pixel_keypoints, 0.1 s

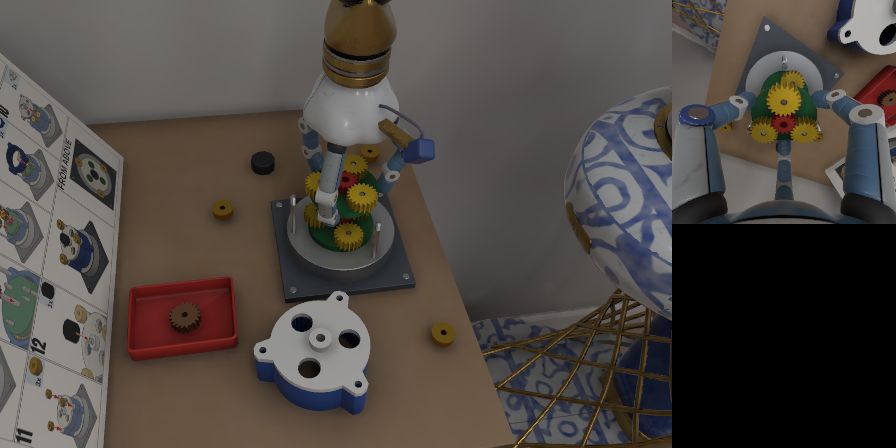R 9 -41 653, -5 65 76, -98 10 -16, 70, tips 0 -43 146, 38 21 146, -37 22 146. Base. Camera 565, 5 -66 -75

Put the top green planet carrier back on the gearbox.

R516314506540441503473450507t500513497i483490496m517491496 B500500500
